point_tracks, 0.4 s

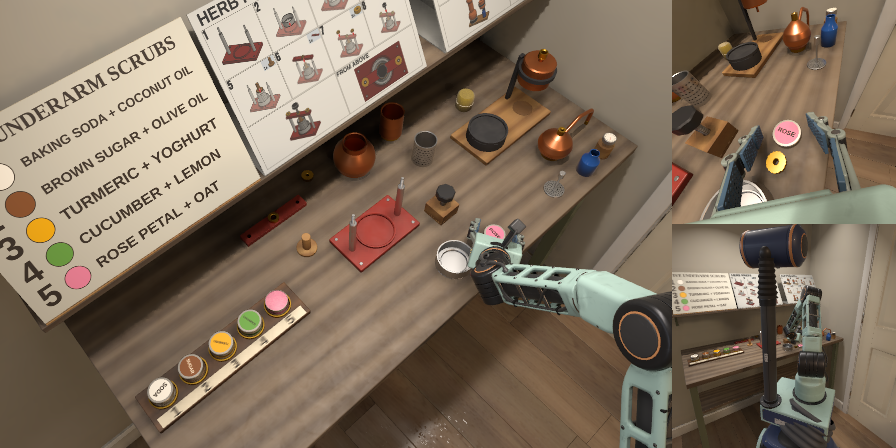R 365 16 1332, 27 -32 91, 94 28 -18, 77. Base. Camera 1174, 0 -53 -85
0: (494.0, 249.2, 1.223)
1: (474.1, 224.2, 1.341)
2: (516.4, 236.2, 1.323)
base: (0.000, 0.000, 0.000)

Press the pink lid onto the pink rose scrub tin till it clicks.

0: (493.2, 251.3, 1.230)
1: (481.1, 228.5, 1.344)
2: (507.6, 236.0, 1.333)
